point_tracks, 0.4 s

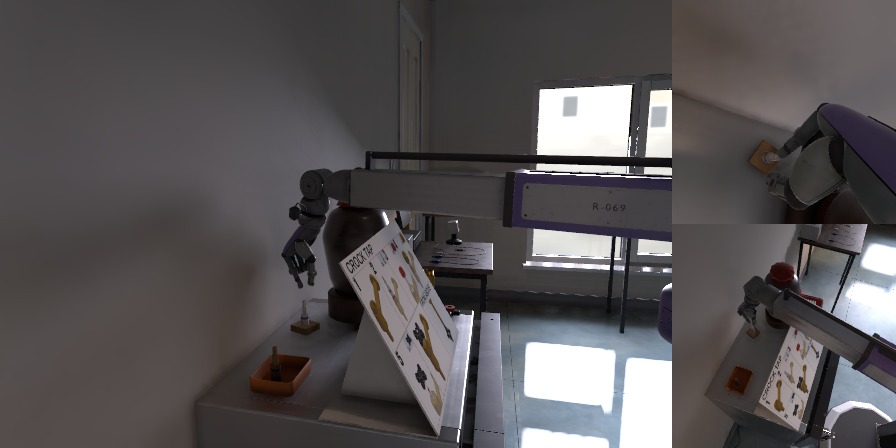R -72 134 1132, 29 96 -6, -73 26 63, 5, tips 15 31 122, 16 65 123, 6 36 87, -9 31 78, -18 32 71. Base. Camera 1324, -2 -99 -16
0: (289.6, 231.2, 1.139)
1: (307.8, 279.5, 1.124)
2: (300.4, 281.5, 1.140)
3: (0.015, 0.031, 0.122)
4: (0.016, 0.065, 0.123)
5: (0.006, 0.036, 0.087)
6: (-0.009, 0.031, 0.078)
7: (-0.018, 0.032, 0.071)
base: (0.000, 0.000, 0.000)

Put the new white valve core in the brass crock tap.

0: (289.1, 236.3, 1.165)
1: (307.3, 283.4, 1.149)
2: (300.4, 285.4, 1.164)
3: (0.016, 0.031, 0.122)
4: (0.016, 0.064, 0.123)
5: (0.006, 0.036, 0.086)
6: (-0.008, 0.031, 0.077)
7: (-0.018, 0.032, 0.070)
